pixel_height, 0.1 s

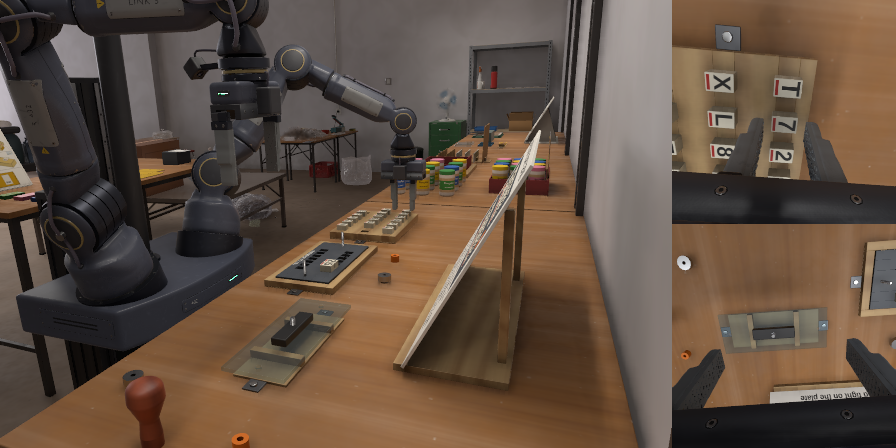R -123 106 709, 0 100 0, 37 0 93, 110. L 169 306 1299, 0 100 0, 92 0 -39, 36. Base. Camera 361, -1 26 97, 100 4 0

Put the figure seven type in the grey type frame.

R252169255500500500500 L403207048 B500500500
